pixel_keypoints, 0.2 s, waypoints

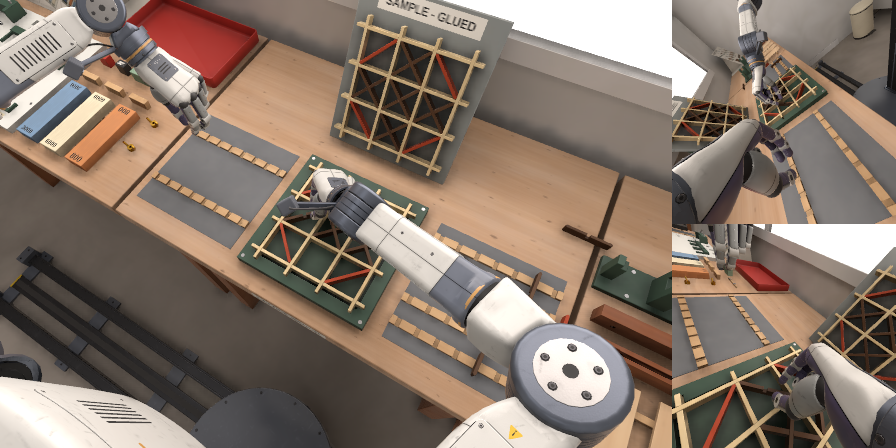R -42 -33 793, -28 40 87, -8 -91 40, 5, tips 15 32 124, 15 61 126, 7 43 74, -9 40 65, -21 39 59. L -284 -198 789, 6 45 89, -86 -43 27, 17, tips 15 -31 124, 24 -62 125, 6 -62 125, -10 -40 66, -21 -39 59. Camera 740, -5 -45 -89

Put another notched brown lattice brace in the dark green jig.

R515421470496475476495462474t500500500i500500500m500500500r500500500l500501500 L328277500349344499361352501t500500500i500500500m500500500l500500500
